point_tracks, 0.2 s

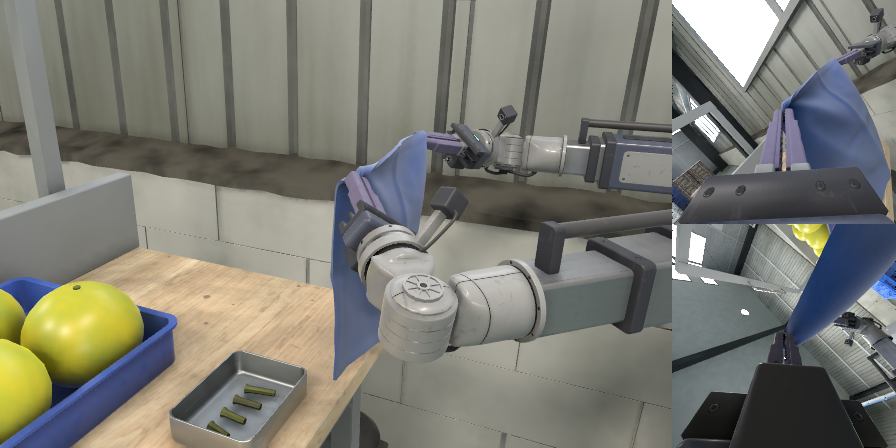R 139 -138 928, -78 0 -63, 44 72 -54, 3. L 27 -48 685, -18 -54 82, 77 43 46, 3. Camera 1402, 1 -94 -35
0: (465.9, 145.3, 1.003)
1: (416.2, 134.8, 0.934)
2: (423.5, 143.8, 0.922)
10: (381.8, 239.4, 0.587)
11: (364.2, 187.9, 0.691)
12: (349.6, 179.0, 0.680)

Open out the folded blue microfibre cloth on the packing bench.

0: (464.8, 148.6, 1.005)
1: (413.0, 141.2, 0.940)
2: (418.8, 149.4, 0.929)
10: (375.1, 243.6, 0.589)
11: (357.6, 195.3, 0.695)
12: (344.9, 187.6, 0.687)
